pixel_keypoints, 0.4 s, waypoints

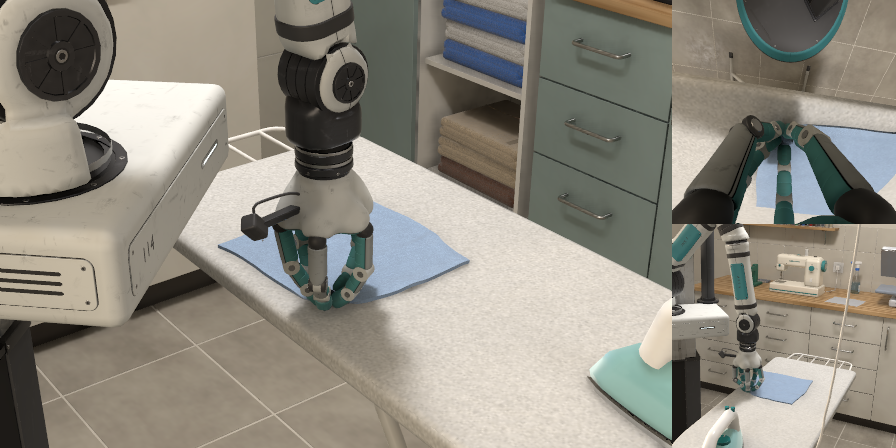R -11 76 1182, 0 89 46, 15 -45 88, 20, tips 0 -10 145, 5 0 147, 12 18 144, -13 19 144, -13 0 146. Camera 1498, -1 -89 -45

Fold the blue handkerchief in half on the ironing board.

R490454500489610508491596493t500522484i471508472m485478483r516478484l536506472
